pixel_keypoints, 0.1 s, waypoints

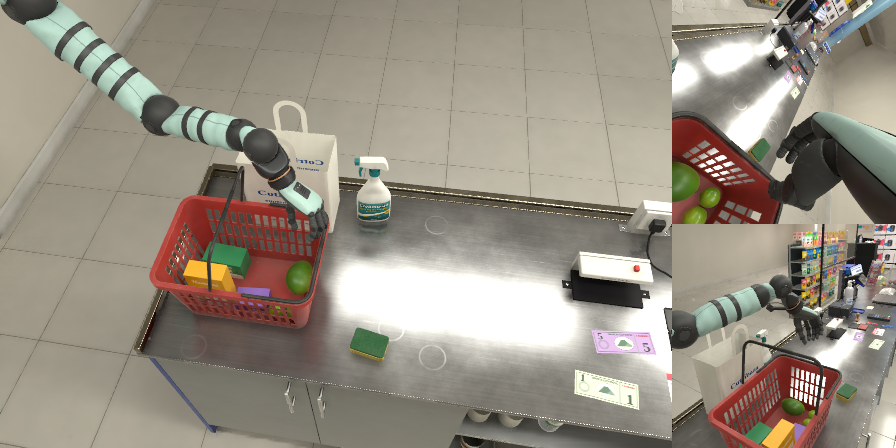R -76 9 1292, -13 79 60, 97 21 -7, 31, tips 15 24 124, 22 69 125, 5 71 125, -13 71 122, -33 72 109. Base. Camera 1402, -4 -59 -81

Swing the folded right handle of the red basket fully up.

R487438560470499546493504550t500498500i500501500m500500500r500500500l500501500 B500499500
